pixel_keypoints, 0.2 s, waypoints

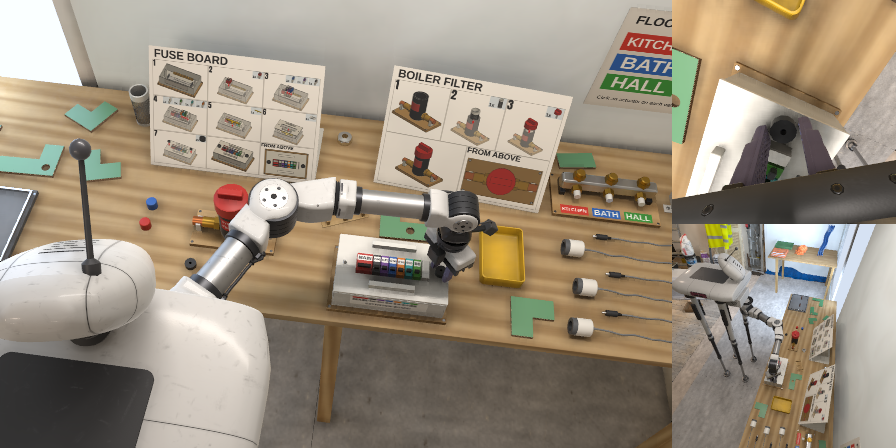R 232 100 1503, -5 56 83, 52 72 -46, 31. Base. Camera 2237, 5 -56 -83

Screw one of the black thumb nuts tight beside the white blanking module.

R615520495594556492615572500 B500500500
